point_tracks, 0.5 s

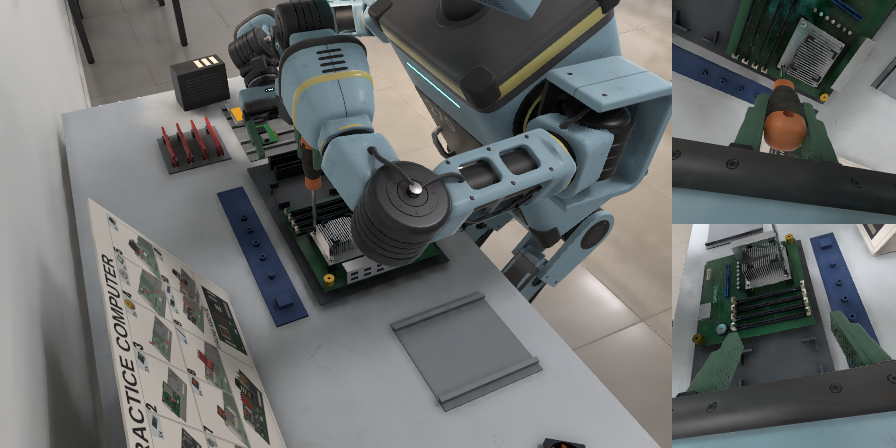R -95 -150 1077, 34 92 -19, -92 28 -29, 90. L -39 -110 910, 2 77 64, 61 50 -61, 32. Base. Camera 732, -2 -75 -66
0: (265.1, 88.9, 1.099)
1: (311.8, 137.5, 1.093)
2: (257.4, 151.3, 1.061)
10: (306.8, 85.8, 0.833)
11: (320.3, 161.5, 0.894)
12: (301.5, 147.9, 0.926)
base: (0.000, 0.000, 0.000)

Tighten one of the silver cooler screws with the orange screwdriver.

0: (264.9, 89.1, 1.099)
1: (311.7, 137.7, 1.092)
2: (257.3, 151.5, 1.060)
10: (306.6, 86.8, 0.832)
11: (313.4, 158.4, 0.903)
12: (307.8, 152.4, 0.917)
